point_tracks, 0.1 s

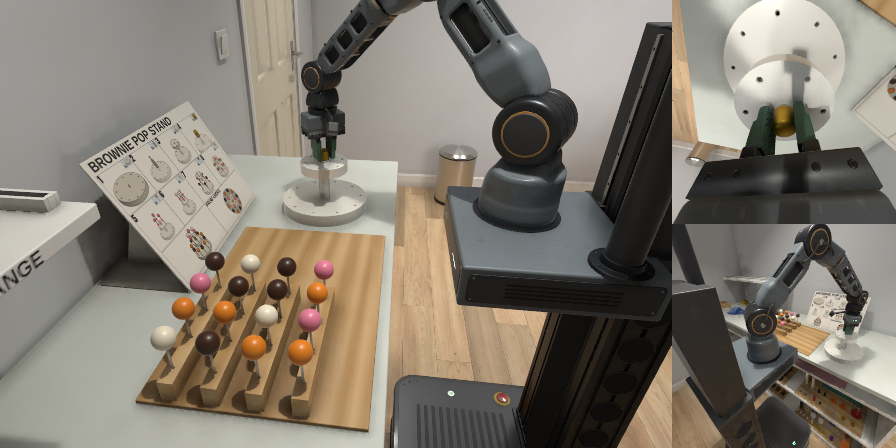R -30 -178 1073, 1 86 51, -91 22 -35, 25. Base. Camera 539, -1 -86 -50
0: (321.4, 104.3, 1.013)
1: (331.1, 150.8, 1.081)
2: (314.5, 153.7, 1.065)
base: (0.000, 0.000, 0.000)

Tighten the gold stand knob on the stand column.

0: (321.4, 104.2, 1.013)
1: (326.9, 152.3, 1.072)
2: (318.9, 152.1, 1.075)
